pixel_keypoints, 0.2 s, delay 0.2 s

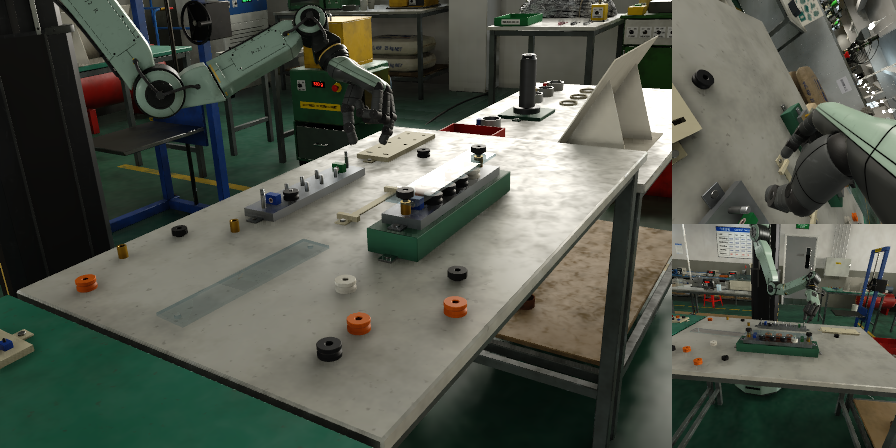R 66 -181 1382, -2 100 3, 92 3 -39, 28, tips 19 24 149, 20 89 150, 8 53 89, -14 48 80. Base. Camera 435, -6 -93 -37

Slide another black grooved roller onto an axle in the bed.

R557271539546356538571353541t500500500i500500500m500500500r500501500 B500500500
